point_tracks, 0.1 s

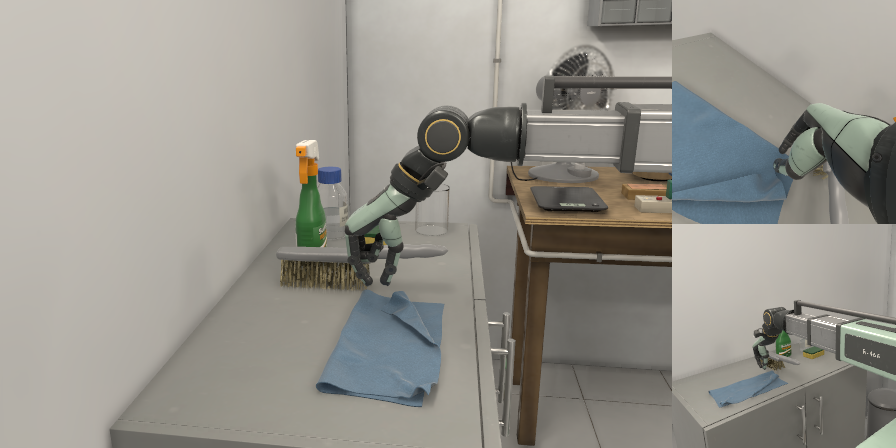R 59 78 919, 10 96 28, -97 4 24, 2, tips 15 34 124, 16 59 125, 6 43 74, -10 41 66. Camera 412, -3 -95 -30
0: (367.7, 197.1, 0.886)
1: (382.3, 275.7, 0.916)
2: (367.4, 275.9, 0.922)
3: (0.015, 0.034, 0.124)
4: (0.016, 0.059, 0.125)
5: (0.006, 0.043, 0.074)
6: (-0.010, 0.041, 0.066)

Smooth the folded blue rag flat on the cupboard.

0: (367.8, 197.9, 0.886)
1: (383.0, 276.3, 0.917)
2: (366.8, 276.6, 0.923)
3: (0.015, 0.033, 0.125)
4: (0.015, 0.061, 0.126)
5: (0.005, 0.043, 0.074)
6: (-0.010, 0.041, 0.065)
